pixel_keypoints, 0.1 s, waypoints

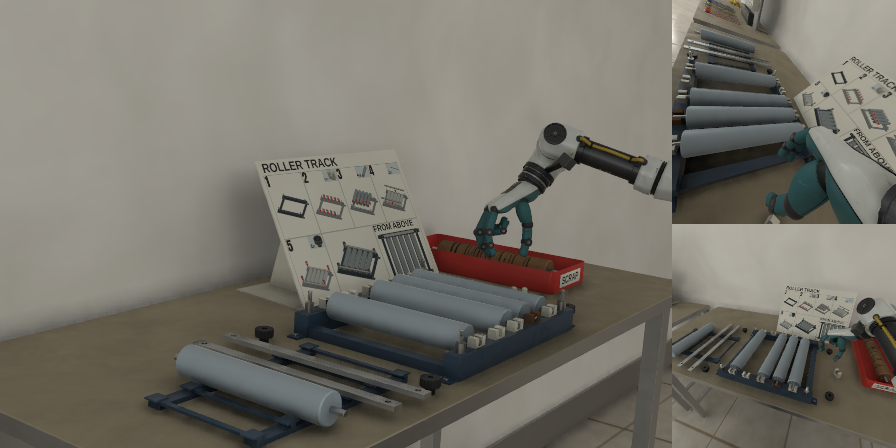R 332 50 1980, -2 100 -1, -98 -2 -20, 51, tips 15 13 124, 23 78 125, 6 80 125, -10 40 66, -21 39 60. Base. Camera 532, 5 -98 -19

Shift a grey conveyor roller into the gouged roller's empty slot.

R657441475671534481641535476t500502500i500498500m500497500r500500500l500500500 B500501500
